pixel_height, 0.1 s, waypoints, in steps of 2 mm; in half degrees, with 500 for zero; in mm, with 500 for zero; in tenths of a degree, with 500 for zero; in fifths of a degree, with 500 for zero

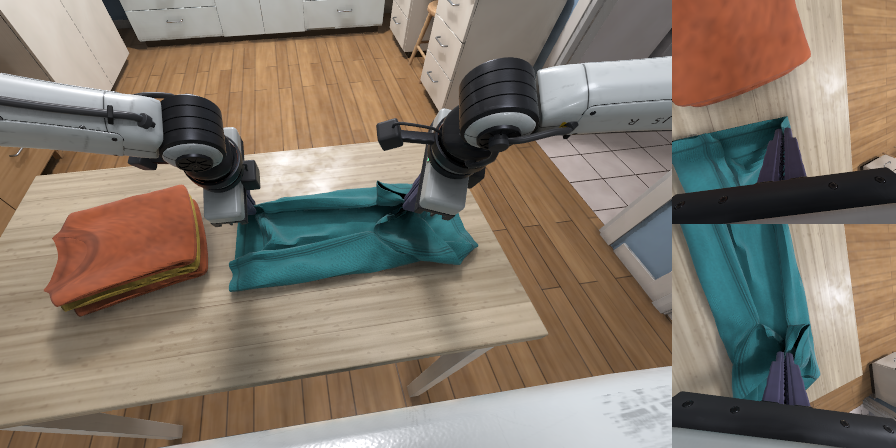R 130 405 341, -6 94 35, 23 -33 92, 2. L -162 441 361, -5 92 38, -12 -38 91, 3. Base. Head -8 54. Camera 1277, 0 81 59, 100 0 0

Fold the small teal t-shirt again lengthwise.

R411220420501506502501 L248212413504500501498 B500500500 E500499
